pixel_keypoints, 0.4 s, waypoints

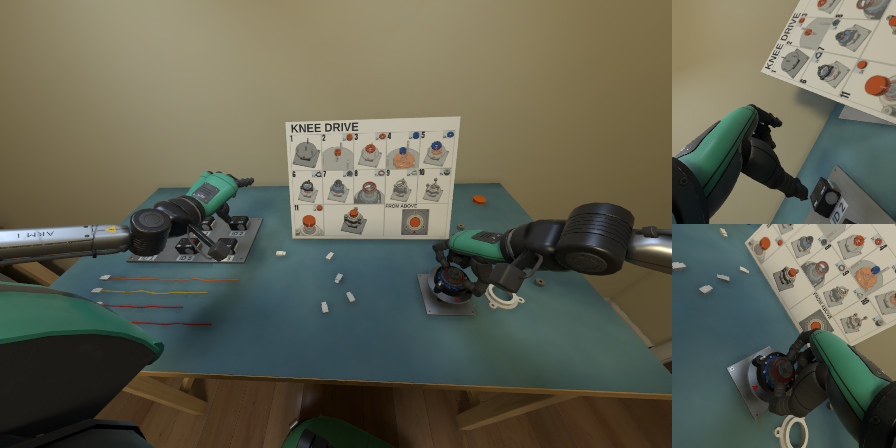R 234 105 444, 6 74 67, -46 -58 68, 22, tips 17 21 107, 17 71 108, 6 45 62, -10 44 56, -22 42 51. L -238 -62 554, -3 4 100, -48 88 -5, 69, tips 15 12 123, 15 -101 125, 7 -43 75, -10 -40 66, -21 -39 60. Base. Head 22 36. Camera 450, -5 -73 -68

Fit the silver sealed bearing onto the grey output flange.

R638513502626591496607565505t500497500i500504500m500500503r500500501l500499501 L379447500393487500413436500t500500500i500496499m500500500r500500499l500500500 B500500500
